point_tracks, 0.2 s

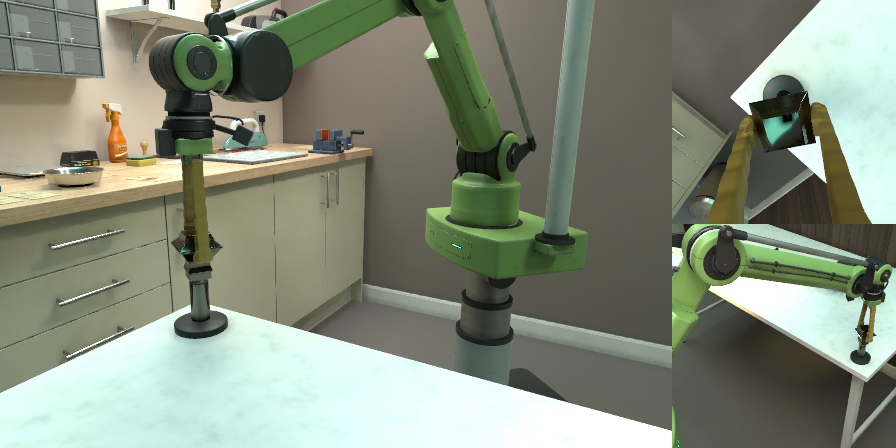R -206 32 707, -1 97 24, 48 21 -85, 61. Camera 332, 1 -97 -24
0: (191.0, 163.5, 0.679)
1: (189.5, 238.2, 0.742)
2: (202.5, 252.1, 0.673)

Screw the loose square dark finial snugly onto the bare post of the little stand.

0: (190.9, 167.3, 0.679)
1: (200.3, 242.2, 0.740)
2: (190.7, 255.2, 0.676)
